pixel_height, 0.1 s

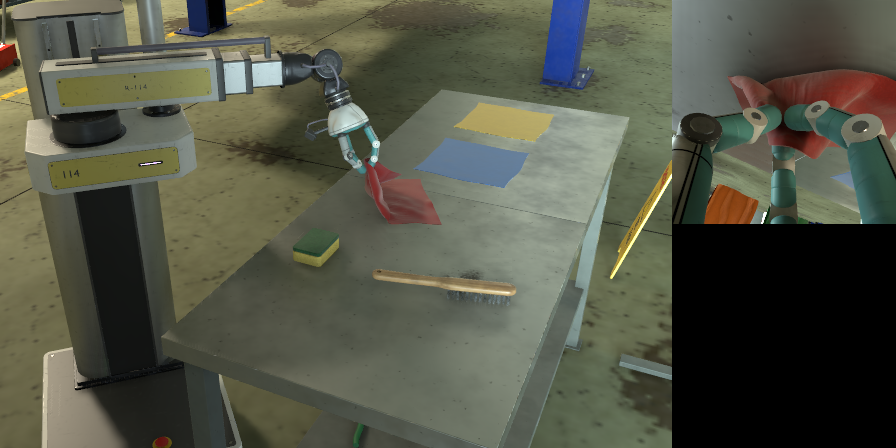R 65 704 1548, 37 88 -31, 52 8 85, 5, tips 0 -11 145, 9 4 144, -9 5 144. Camera 792, 0 48 88, 100 0 0

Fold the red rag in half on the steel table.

R359166088515496491495t500501499i499500500m503498498
